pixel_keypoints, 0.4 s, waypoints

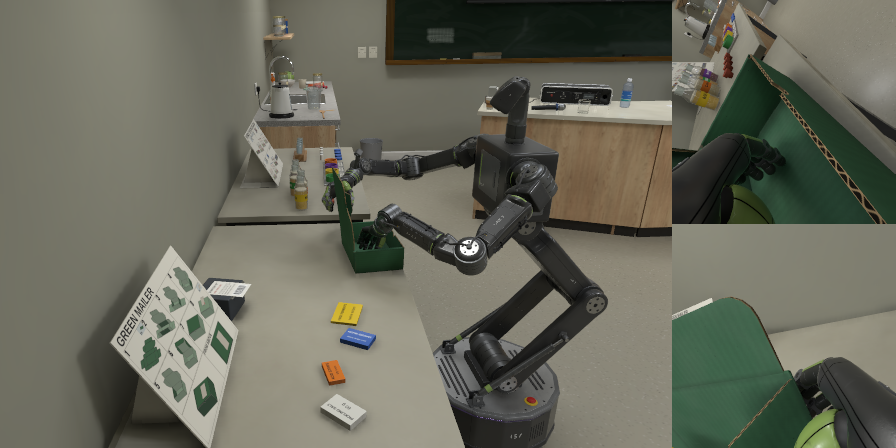R 12 -72 1854, 11 77 -63, -99 6 -10, 55, tips 14 5 124, 21 74 125, 4 75 125, -13 74 122, -27 77 109. L 120 109 1829, -31 88 36, 8 40 -91, 89, tips 15 6 124, 21 -99 125, 4 -98 125, -13 -99 122, -27 -97 106. Base. Camera 1610, -1 -93 -38

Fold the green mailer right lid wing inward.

R499435497512470496493471497t501501501i500492500m500493500r500490500l500492500 L544505502535559506531540498t508484502i500510502m500500500r500500500l500499499
